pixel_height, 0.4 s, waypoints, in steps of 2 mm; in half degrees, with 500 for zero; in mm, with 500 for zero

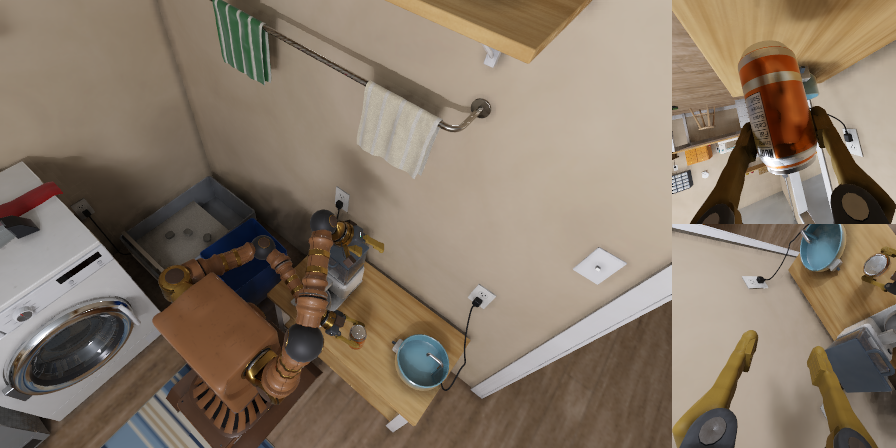R 147 973 586, 66 74 9, -74 64 19, 64. L 152 1414 473, 85 45 -26, 29 0 96, 64. Camera 1998, 4 82 57, 100 -5 0

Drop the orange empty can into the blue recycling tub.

R375243520499481470489 L339318319501490510499
